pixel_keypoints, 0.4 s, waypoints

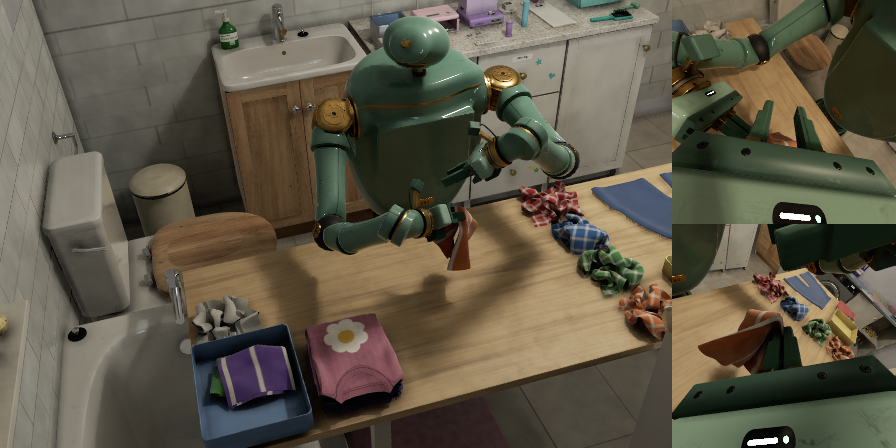R 290 -16 1641, 76 -9 65, 60 -30 -74, 2. L 269 -111 1629, -67 35 66, 43 -54 72, 30. Base. Camera 1243, -7 -78 -62

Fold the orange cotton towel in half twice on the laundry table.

R587496500616492502625486498 L674387499632416494629432492 B500500500
